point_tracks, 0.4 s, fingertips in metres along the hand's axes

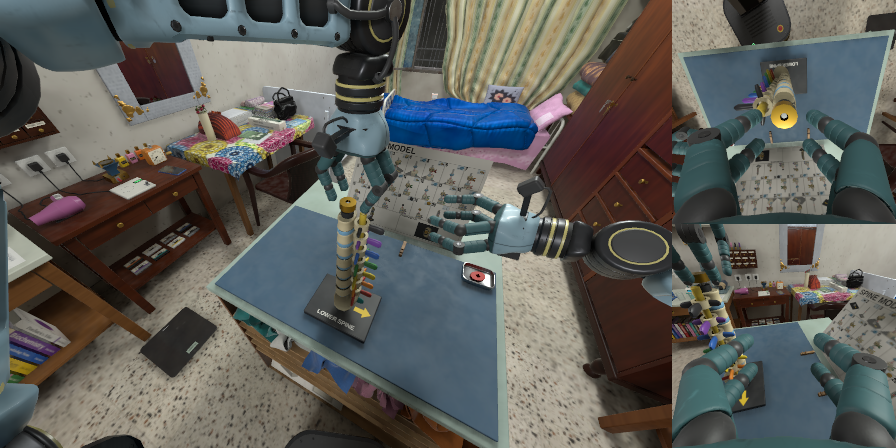R 205 -12 426, -75 -21 63, 63 -53 57, 62, tips 19 -39 131, 19 39 131, -19 39 131, -19 -39 131. L 30 -50 373, 1 74 68, -84 -36 40, 45, tips 19 31 131, 19 -30 131, -19 -30 131, -19 30 131. Base. Camera 582, 0 -73 -68
0: (523.7, 231.9, 0.350)
1: (435.0, 228.6, 0.402)
2: (450.2, 206.3, 0.449)
3 thumb: (0.019, -0.039, 0.131)
4 index: (0.019, 0.039, 0.131)
5 middle: (-0.019, 0.039, 0.131)
6 ring: (-0.019, -0.039, 0.131)
10: (357.2, 117.1, 0.292)
11: (336.6, 187.4, 0.386)
12: (370.4, 199.4, 0.360)
13 thumb: (0.019, 0.031, 0.131)
14 index: (0.019, -0.030, 0.131)
15 middle: (-0.019, -0.030, 0.131)
16 ring: (-0.019, 0.030, 0.131)
base: (0.000, 0.000, 0.000)

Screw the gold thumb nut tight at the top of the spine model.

0: (523.6, 231.8, 0.350)
1: (434.8, 228.7, 0.402)
2: (450.1, 206.3, 0.449)
6 ring: (-0.019, -0.038, 0.131)
10: (347.5, 118.0, 0.295)
11: (332.7, 194.5, 0.374)
12: (357.4, 191.8, 0.379)
13 thumb: (0.019, 0.020, 0.132)
14 index: (0.019, -0.019, 0.132)
15 middle: (-0.019, -0.018, 0.131)
16 ring: (-0.019, 0.018, 0.131)
